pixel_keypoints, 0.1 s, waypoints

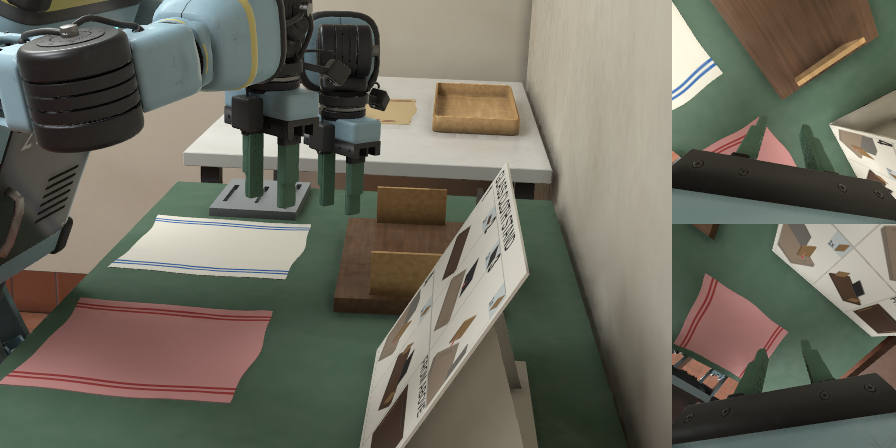R -75 -37 1280, -3 96 28, 69 22 -69, 46. L 5 -32 1549, -3 96 28, 63 23 -74, 46. Base. Camera 579, 3 -96 -29

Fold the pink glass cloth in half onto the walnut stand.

R411327510386473505432487516 L474323492492457497453446488 B500500500
